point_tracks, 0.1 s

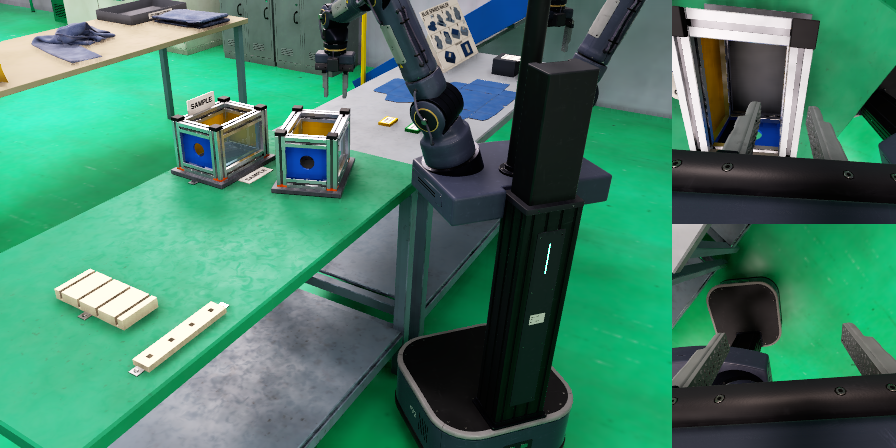R 651 -538 2067, 0 87 48, 95 -15 26, 110. L -2 -386 1984, 0 87 49, 98 9 -16, 44. Base. Camera 888, 0 -87 -49
0: (552.8, 7.9, 2.009)
1: (528.2, 49.8, 2.050)
2: (565.1, 46.4, 2.084)
10: (334.4, 51.6, 1.925)
11: (345.1, 92.8, 1.979)
12: (323.8, 91.6, 1.989)
base: (0.000, 0.000, 0.000)

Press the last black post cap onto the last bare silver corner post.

done
